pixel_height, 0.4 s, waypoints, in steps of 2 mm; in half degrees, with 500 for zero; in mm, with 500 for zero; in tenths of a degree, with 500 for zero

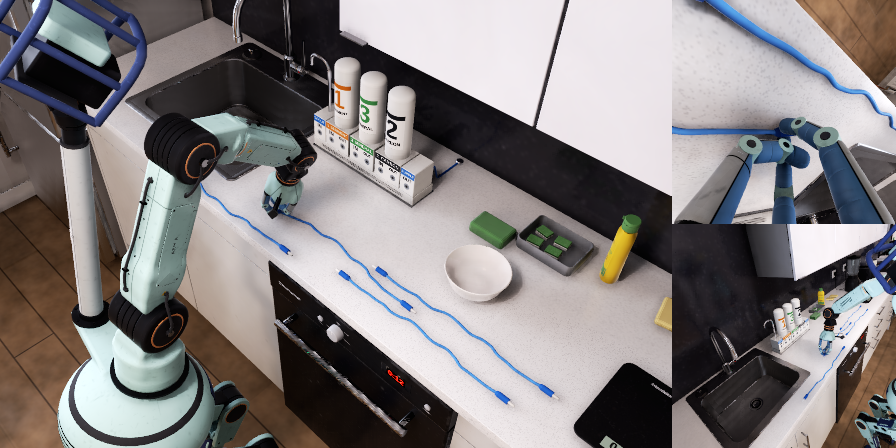R -151 1154 1210, -24 94 25, -67 -35 66, 13, tips 0 20 118, 10 -3 146, -11 6 151. Base. Camera 2080, 0 71 71, 100 0 0

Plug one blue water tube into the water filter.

R276210460499500500488t500500499i490517499m505495497 B500500501
